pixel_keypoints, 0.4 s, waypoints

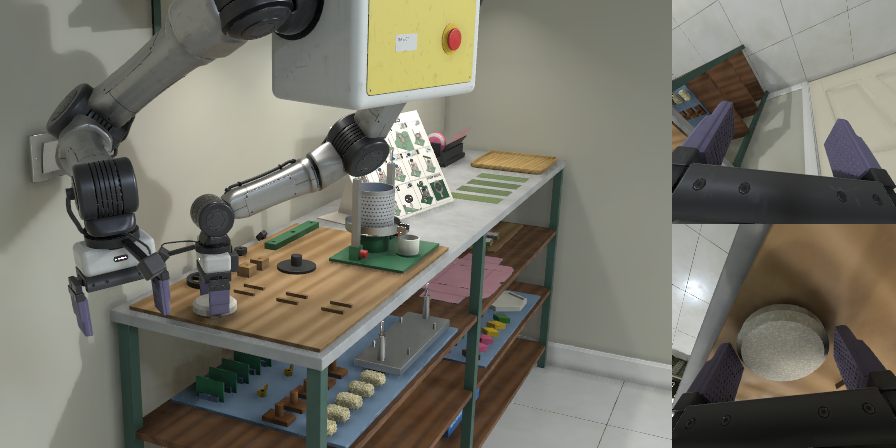R -244 149 1739, -1 96 28, -31 -27 91, 94. L -283 118 1155, 6 94 33, -86 21 -46, 94. Base. Camera 668, 2 -96 -28

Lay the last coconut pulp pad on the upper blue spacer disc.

R377530501384630501373601501 L276504500 B500500500
